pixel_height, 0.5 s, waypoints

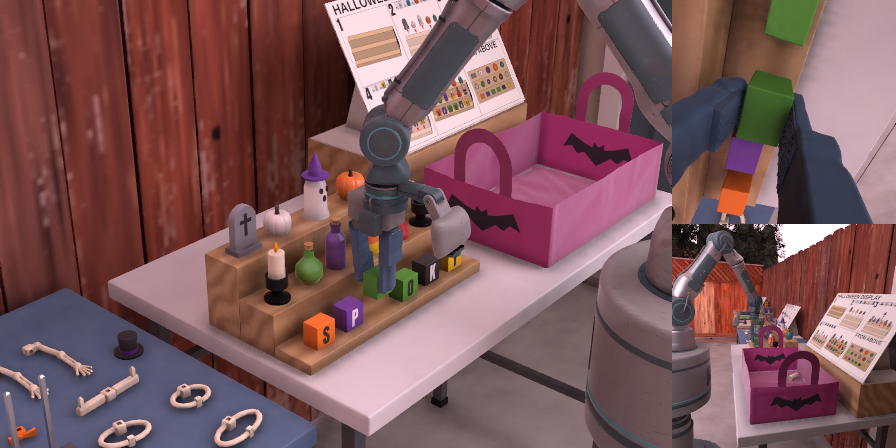R 72 781 1410, 0 100 0, 75 0 -66, 28. Base. Camera 861, 0 43 90, 100 1 0

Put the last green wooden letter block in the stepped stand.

R383297050500500501487 B500500500
